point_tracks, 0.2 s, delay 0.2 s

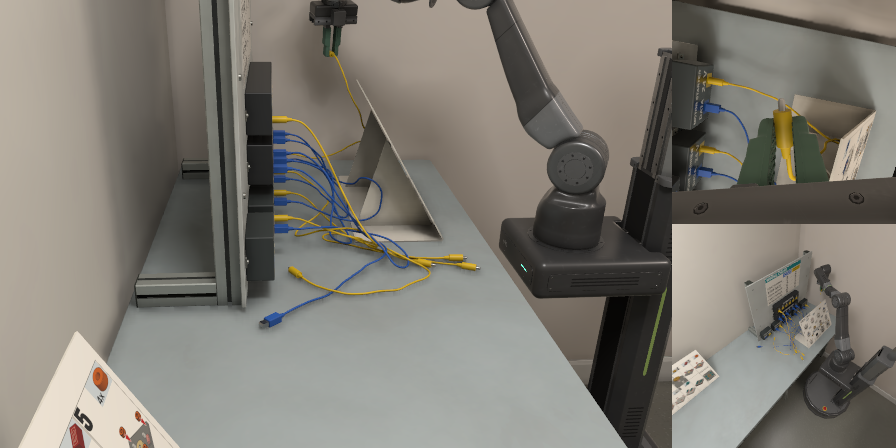R -13 -440 1692, -8 83 55, 93 -13 33, 12. Base. Camera 613, 2 -92 -40
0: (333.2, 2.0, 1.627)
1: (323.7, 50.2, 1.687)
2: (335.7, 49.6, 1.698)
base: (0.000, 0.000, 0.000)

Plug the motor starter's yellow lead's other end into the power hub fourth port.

0: (322.2, 10.7, 1.549)
1: (312.4, 61.3, 1.603)
2: (318.3, 60.4, 1.616)
